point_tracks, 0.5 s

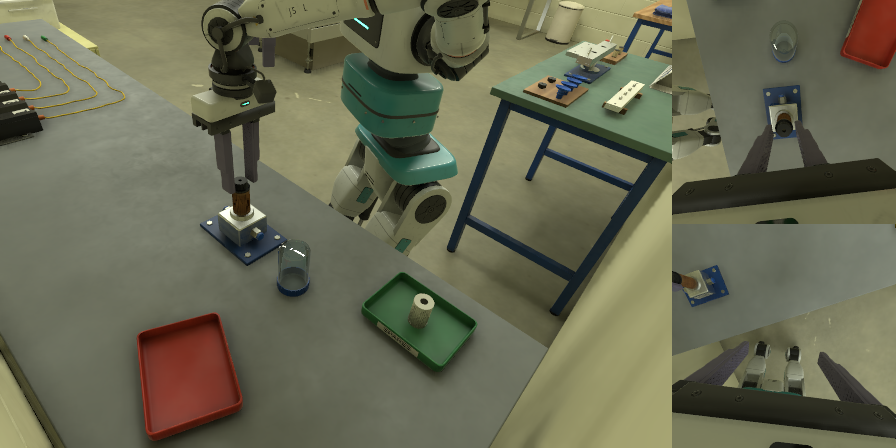R -165 -383 915, -10 76 64, -36 -63 69, 128. L -171 -79 745, -9 76 64, -64 45 -62, 40. Base. Camera 1417, 10 -76 -64
0: (258.5, -13.2, 0.838)
1: (268.2, 60.5, 0.864)
2: (252.2, 37.5, 0.967)
10: (235.0, 116.3, 0.668)
11: (225.4, 185.1, 0.726)
12: (252.1, 172.3, 0.764)
base: (0.000, 0.000, 0.000)

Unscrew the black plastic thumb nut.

0: (258.5, -13.2, 0.838)
1: (268.1, 60.5, 0.864)
2: (252.2, 37.5, 0.966)
10: (235.7, 117.0, 0.670)
11: (224.2, 174.7, 0.752)
12: (254.7, 183.3, 0.741)
